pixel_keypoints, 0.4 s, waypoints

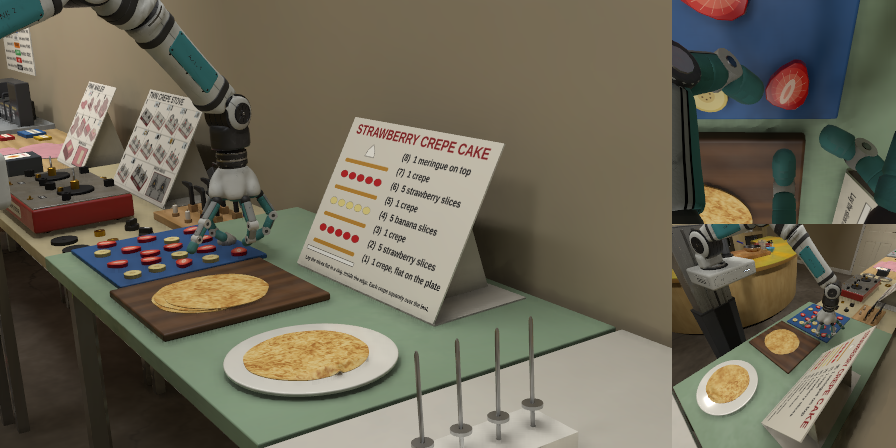R -189 33 1854, 6 97 25, 92 5 -39, 52, tips 0 -34 135, 113 -36 129, 20 28 135, -20 28 135, -112 -37 130. Base. Camera 544, -6 -96 -26

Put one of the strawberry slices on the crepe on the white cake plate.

R397443509385530510419533509t500500500i500500500m501501500r500500500l500500500
